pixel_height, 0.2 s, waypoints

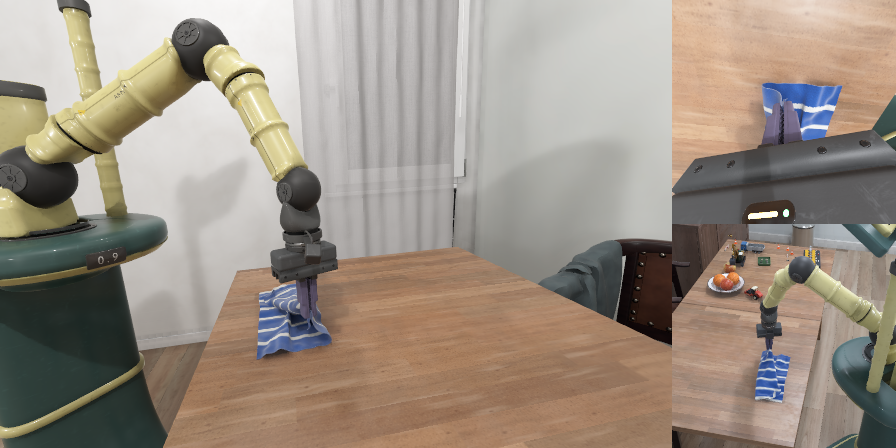R -66 268 515, 0 100 0, -87 0 -50, 3. Camera 339, -1 21 98, 100 5 0

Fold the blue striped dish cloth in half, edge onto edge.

R306309071498497503499
